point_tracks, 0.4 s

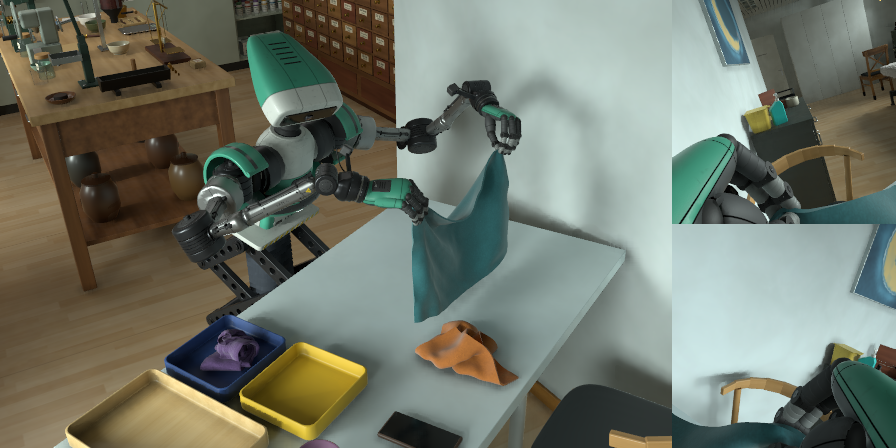R 180 -28 1615, 60 56 57, 79 -30 -53, 0, tips 14 42 124, 20 55 125, 5 54 124, -12 50 122, -28 52 109. L 425 -194 1894, -2 99 -15, -52 11 85, 0, tips 15 -45 122, 20 -57 126, 5 -54 125, -13 -50 122, -28 -52 109. Base. Camera 1075, -6 -88 -47
0: (386.3, 177.8, 1.547)
1: (412.6, 211.7, 1.620)
2: (420.3, 208.9, 1.610)
3: (0.014, 0.042, 0.124)
4: (0.020, 0.055, 0.125)
5: (0.005, 0.054, 0.124)
6: (-0.012, 0.050, 0.122)
7: (-0.028, 0.052, 0.109)
10: (498.3, 103.9, 1.911)
11: (496.0, 149.2, 1.902)
12: (501.4, 147.7, 1.885)
13: (0.015, -0.045, 0.122)
14: (0.020, -0.057, 0.126)
15: (0.005, -0.054, 0.125)
16: (-0.013, -0.050, 0.122)
17: (-0.028, -0.052, 0.109)
base: (0.000, 0.000, 0.000)

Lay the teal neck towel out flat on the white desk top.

0: (388.0, 188.0, 1.549)
1: (414.2, 221.3, 1.623)
2: (421.9, 218.6, 1.612)
3: (0.019, 0.067, 0.111)
4: (0.020, 0.041, 0.119)
5: (0.005, 0.047, 0.121)
10: (503.0, 108.8, 1.932)
11: (500.7, 153.7, 1.923)
12: (506.2, 152.1, 1.905)
13: (0.019, -0.064, 0.112)
14: (0.020, -0.041, 0.120)
15: (0.005, -0.048, 0.122)
